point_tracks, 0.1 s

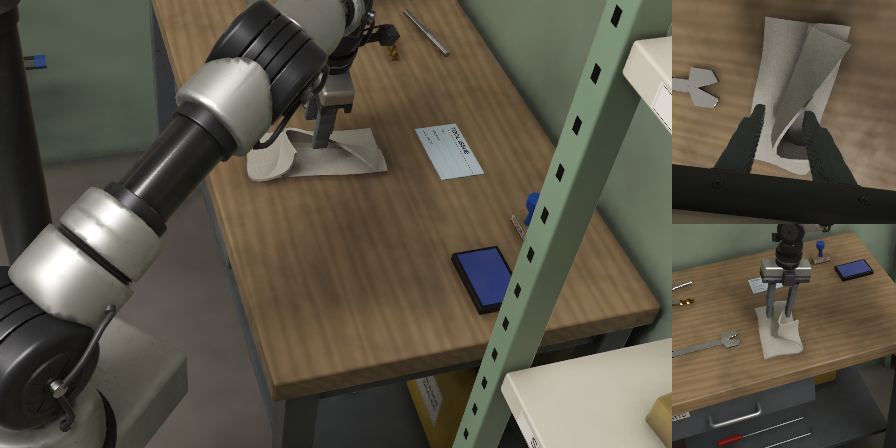R -30 -153 1504, -14 51 85, 20 86 -48, 45. Camera 1868, 9 -69 -72
0: (325.7, 77.7, 1.402)
1: (311.8, 109.7, 1.519)
2: (319.8, 142.9, 1.489)

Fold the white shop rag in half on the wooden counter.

0: (324.4, 82.2, 1.410)
1: (312.1, 113.9, 1.528)
2: (318.1, 147.1, 1.496)
